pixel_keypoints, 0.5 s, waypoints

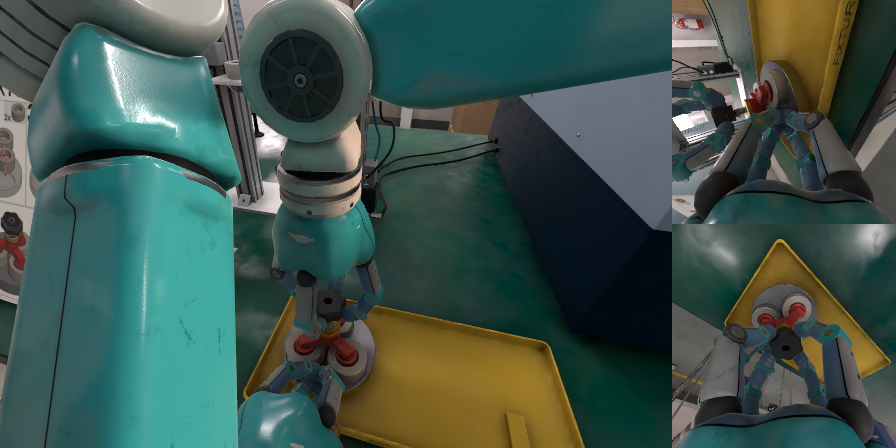R -10 82 296, 1 81 59, 94 19 -27, 30, tips 0 -21 122, 23 0 123, 0 23 122, -20 0 122. L -20 156 292, 21 -6 98, 59 80 -8, 0, tips 0 5 123, 5 0 124, 0 -5 124, -4 0 124. Base. Head 12 36. Camera 331, 0 -81 -59

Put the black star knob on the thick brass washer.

R485466487474611482508625495t500529481i459500468m500458468r540500468 L426882511485746507474721507t500470474i459500455m500542454r540500455
